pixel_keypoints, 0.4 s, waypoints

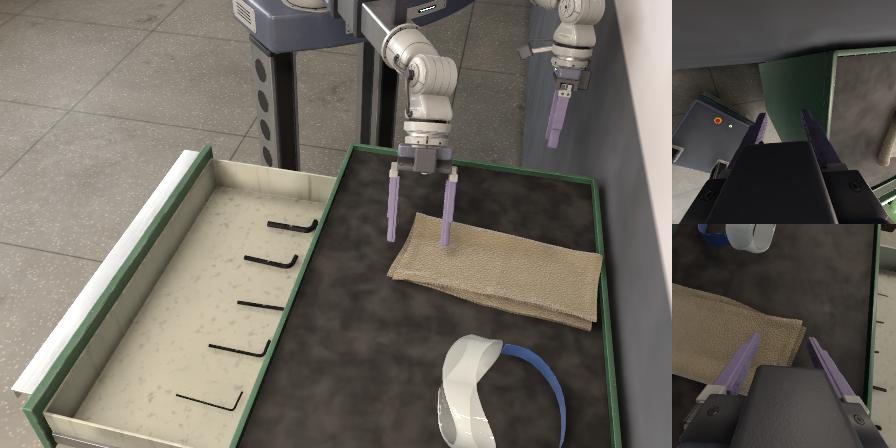R 126 18 988, -7 99 14, -99 -8 9, 70. L 416 -167 1239, -8 91 41, -22 38 -90, 50. Camera 1687, 0 -74 -67

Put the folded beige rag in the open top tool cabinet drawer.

R588397502602521498546503510 L728276500
